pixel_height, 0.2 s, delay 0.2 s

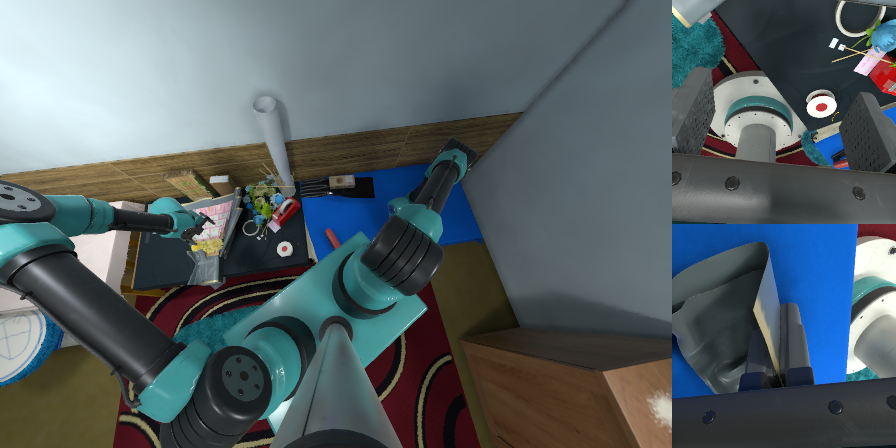R 315 1146 380, 7 88 -48, 13 -48 -87, 2. L -552 866 305, 0 100 1, 53 0 85, 94. Camera 1165, 0 93 36, 100 0 0

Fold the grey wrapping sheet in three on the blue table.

R394235018530500504498 L200230299
